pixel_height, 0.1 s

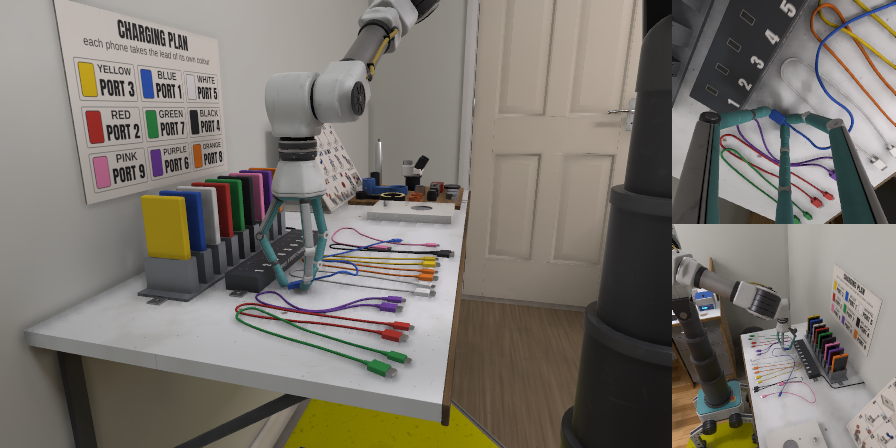R -61 273 678, -1 100 0, 98 1 -21, 17, tips 0 -30 199, 5 5 199, -6 5 199. Base. Camera 286, 0 25 97, 100 2 0

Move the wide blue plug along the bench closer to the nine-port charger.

R302281013501500506484t500509498i487492494m513493495 B500500500
